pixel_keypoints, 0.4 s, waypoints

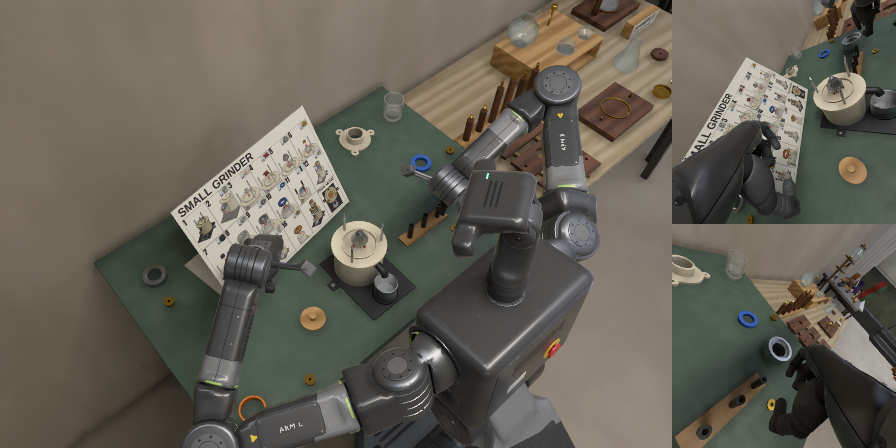R 278 -53 1473, 1 57 82, 46 -73 50, 20, tips 16 22 106, 17 71 107, 6 43 74, -10 40 66, -21 39 59. L -128 100 1243, 1 57 82, -8 82 -57, 30, tips 16 -16 107, 16 -78 108, 6 -44 74, -10 -40 66, -21 -39 60. Base. Camera 2078, -1 -57 -82

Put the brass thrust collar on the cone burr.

R623436513608487513622473510t500500500i500500500m500500499r500500500l499500500 L433523500437587499440552501t500500500i500500500m500500500r500500500l500500500 B500500500
